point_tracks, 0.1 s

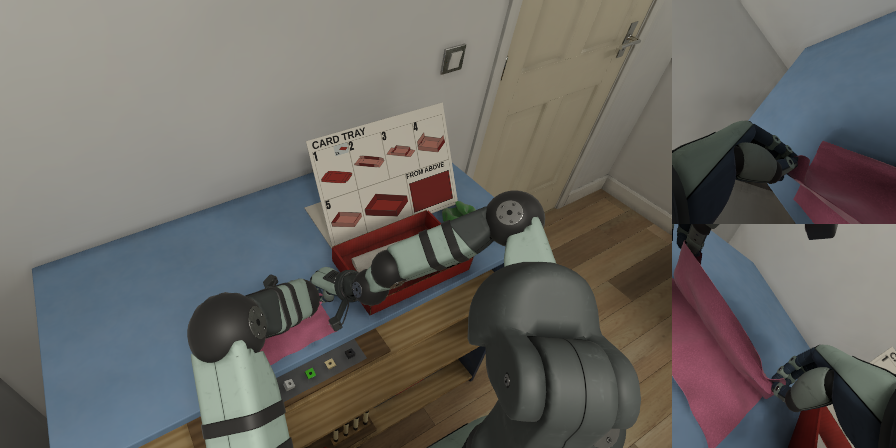R -35 168 1016, -15 59 79, -70 -63 34, 0, tips 13 39 101, 18 47 104, 4 50 104, -11 46 102. L -220 248 929, -6 58 81, 99 -7 13, 0, tips 14 -40 103, 18 -44 105, 4 -44 104, -11 -39 102. Base. Camera 911, 0 -71 -71
0: (326.3, 270.4, 0.921)
1: (322.5, 300.0, 1.012)
2: (316.5, 294.0, 1.019)
3: (0.013, 0.039, 0.101)
4: (0.018, 0.047, 0.104)
5: (0.004, 0.050, 0.104)
6: (-0.011, 0.046, 0.102)
10: (220.7, 319.0, 0.832)
11: (234.0, 341.8, 0.930)
12: (224.3, 342.8, 0.928)
13: (0.014, -0.040, 0.103)
14: (0.018, -0.044, 0.105)
15: (0.004, -0.044, 0.104)
16: (-0.011, -0.039, 0.102)
base: (0.000, 0.000, 0.000)

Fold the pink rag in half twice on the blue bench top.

0: (321.8, 260.0, 0.922)
1: (319.4, 291.7, 1.012)
2: (313.4, 285.9, 1.020)
3: (0.014, 0.046, 0.098)
4: (0.017, 0.040, 0.101)
5: (0.004, 0.049, 0.103)
10: (216.6, 305.6, 0.831)
11: (230.5, 331.4, 0.928)
12: (220.7, 332.2, 0.926)
13: (0.015, -0.054, 0.096)
14: (0.016, -0.032, 0.100)
15: (0.003, -0.042, 0.103)
